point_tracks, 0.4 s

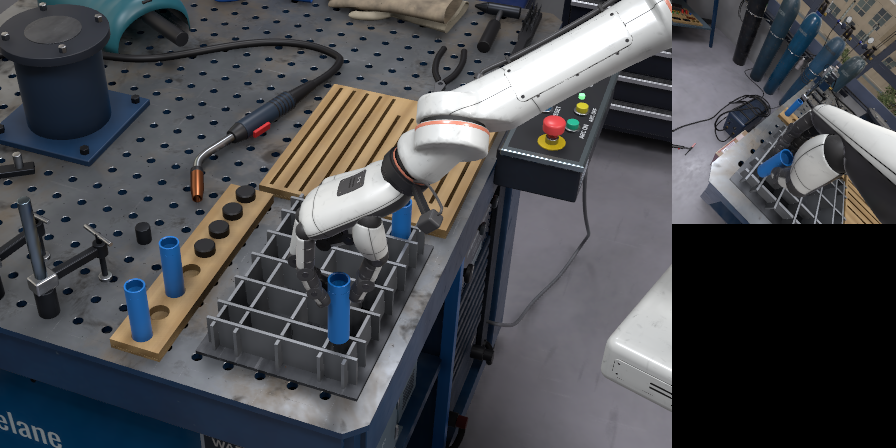R 5 86 1424, 1 77 64, -99 -9 12, 19, tips 21 45 177, 35 86 179, 8 84 178, -15 61 80, -31 59 72. Base. Camera 1129, 0 -77 -63
0: (337.8, 217.9, 1.348)
1: (353.1, 289.2, 1.422)
2: (323.9, 286.4, 1.427)
3: (0.021, 0.045, 0.177)
4: (0.035, 0.086, 0.179)
5: (0.008, 0.084, 0.178)
6: (-0.015, 0.061, 0.080)
7: (-0.031, 0.059, 0.072)
base: (0.000, 0.000, 0.000)

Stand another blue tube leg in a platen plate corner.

0: (338.6, 219.9, 1.350)
1: (348.4, 290.5, 1.424)
2: (330.2, 288.8, 1.427)
3: (0.026, 0.068, 0.170)
4: (0.031, 0.069, 0.173)
5: (0.008, 0.077, 0.175)
7: (-0.030, 0.059, 0.073)
